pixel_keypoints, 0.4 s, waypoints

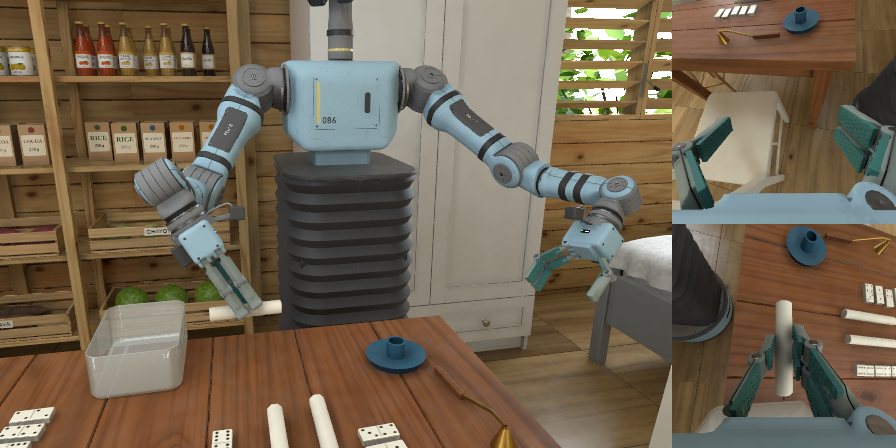R -150 126 814, 54 83 17, 25 3 -97, 20. L 405 122 904, -61 76 -21, -40 -7 91, 120. Camera 438, 0 -96 -27

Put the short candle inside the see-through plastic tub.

R338504518372601471366605495 L753523500691588500754611500
